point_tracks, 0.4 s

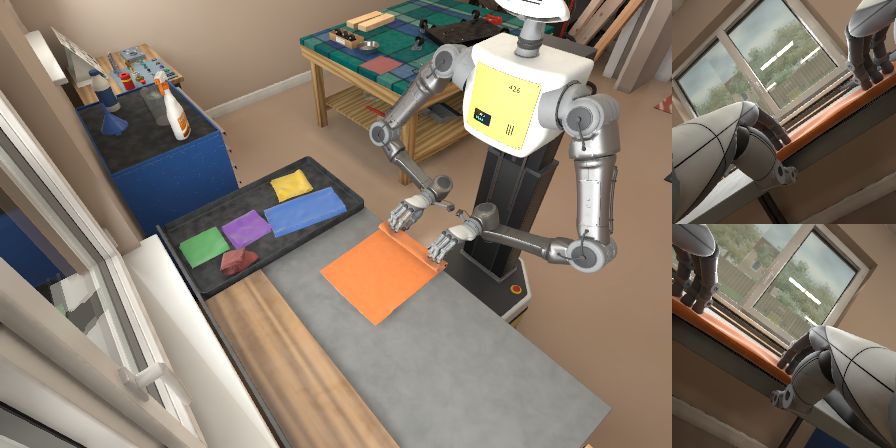R 234 19 1426, -53 82 22, -60 -17 -78, 35, tips 14 25 134, 24 76 136, 6 76 135, -11 76 131. L 341 111 1326, -53 82 22, 60 18 78, 35, tips 14 -25 134, 25 -76 136, 7 -76 136, -11 -77 132. Base. Camera 1061, -7 -69 -72
0: (417.6, 200.8, 1.400)
1: (402.3, 229.3, 1.448)
2: (395.2, 226.8, 1.405)
3: (0.014, 0.025, 0.134)
4: (0.024, 0.076, 0.136)
5: (0.006, 0.076, 0.135)
6: (-0.011, 0.076, 0.131)
10: (456.2, 226.9, 1.300)
11: (438.4, 256.6, 1.348)
12: (431.9, 254.8, 1.305)
13: (0.014, -0.025, 0.134)
14: (0.025, -0.076, 0.136)
15: (0.007, -0.076, 0.136)
16: (-0.011, -0.077, 0.132)
base: (0.000, 0.000, 0.000)

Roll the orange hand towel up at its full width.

0: (418.5, 201.6, 1.407)
1: (402.1, 230.0, 1.449)
2: (395.6, 226.8, 1.407)
3: (0.015, 0.025, 0.134)
4: (0.025, 0.075, 0.135)
10: (457.0, 227.6, 1.307)
11: (438.2, 257.3, 1.349)
12: (432.3, 254.7, 1.306)
13: (0.014, -0.024, 0.134)
15: (0.007, -0.076, 0.135)
